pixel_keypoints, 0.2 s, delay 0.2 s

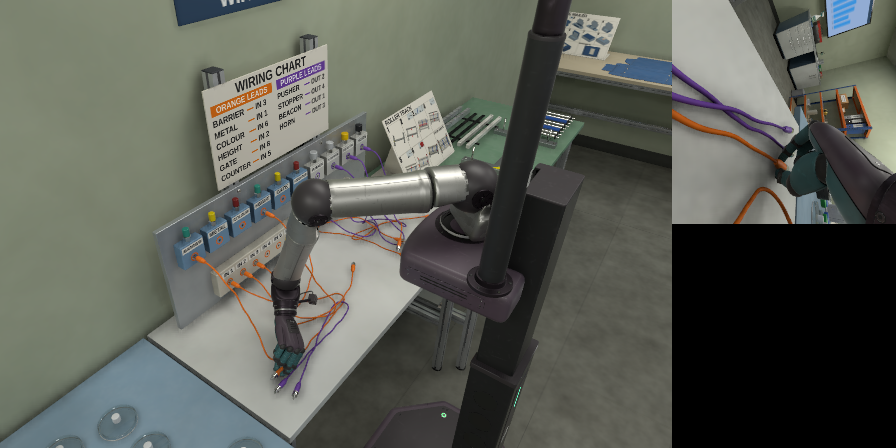R -143 376 1276, -42 90 15, 59 39 -71, 1, tips 12 36 124, 16 59 125, 6 44 68, -10 40 61, -21 40 55. Base. Camera 1055, 0 -82 -58

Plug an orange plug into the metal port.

R461630474440687475442692479t505519493i504480492m500500495r500501496l500501497 B500500500
